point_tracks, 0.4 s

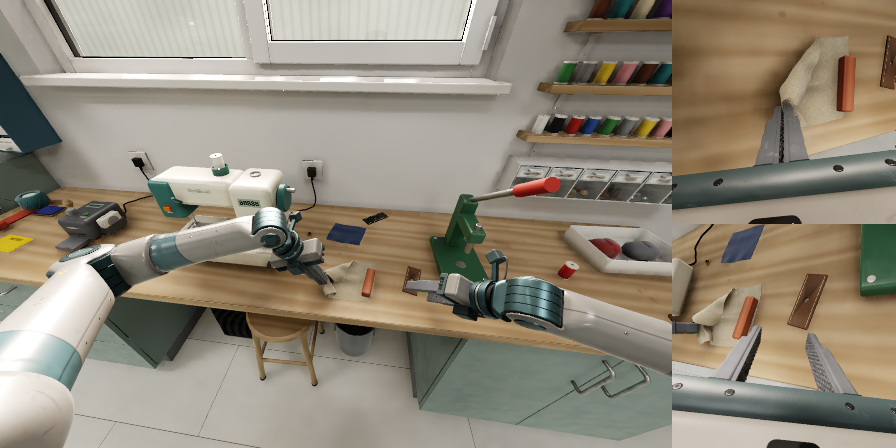R 227 180 622, -38 19 91, 84 48 25, 64. L -41 163 686, 39 60 70, 92 -24 -31, 2. Base. Camera 588, 0 -80 -61
0: (459.2, 294.6, 0.514)
1: (408.4, 284.2, 0.612)
2: (432.0, 297.0, 0.633)
10: (300.8, 258.5, 0.601)
11: (324.3, 277.9, 0.682)
12: (317.6, 279.1, 0.689)
base: (0.000, 0.000, 0.000)

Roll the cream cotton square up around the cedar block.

0: (459.3, 294.7, 0.514)
1: (408.5, 284.2, 0.612)
2: (432.1, 297.0, 0.633)
10: (297.6, 260.4, 0.606)
11: (321.6, 278.8, 0.688)
12: (315.5, 280.0, 0.694)
